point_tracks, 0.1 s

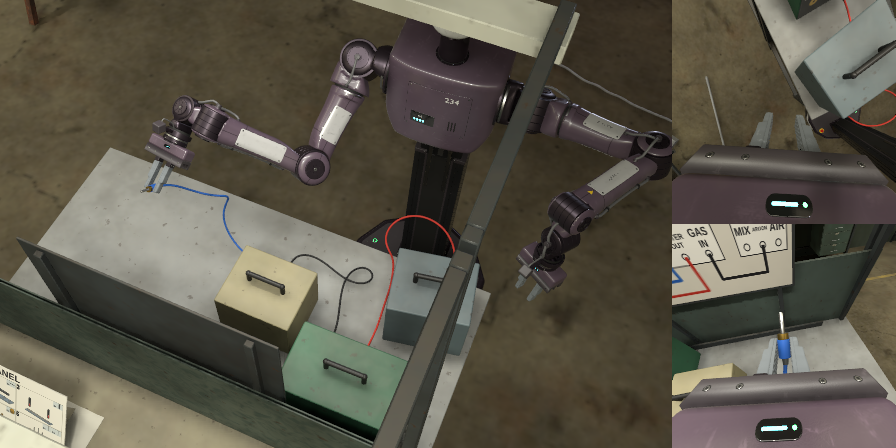R -458 -95 1979, -45 89 7, -85 -45 28, 17. L 462 159 1915, -18 61 77, -56 -71 44, 32. Base. Camera 2046, 0 -53 -85
0: (173.2, 142.0, 1.971)
1: (158.3, 188.2, 1.974)
2: (146.8, 181.9, 1.984)
10: (544.4, 259.9, 1.823)
11: (518.4, 280.7, 1.927)
12: (532.4, 296.5, 1.904)
base: (0.000, 0.000, 0.000)

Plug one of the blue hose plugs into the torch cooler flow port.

0: (173.0, 141.4, 1.968)
1: (155.4, 186.2, 1.973)
2: (149.0, 182.7, 1.979)
10: (544.5, 260.0, 1.823)
11: (518.4, 280.7, 1.926)
12: (532.5, 296.5, 1.904)
